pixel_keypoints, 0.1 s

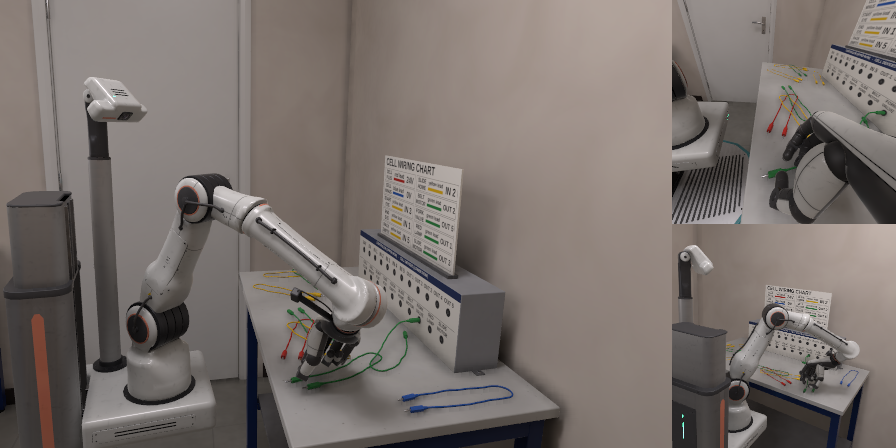R -76 332 1097, -46 86 23, 13 -19 97, 9, tips 24 45 154, 25 88 157, 9 62 105, -14 57 94, -30 56 84. Base. Camera 573, 4 -98 -20

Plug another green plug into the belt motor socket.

R485664504460731507462723501t500500500i500500500m500500500r500500500l500500500 B500500500
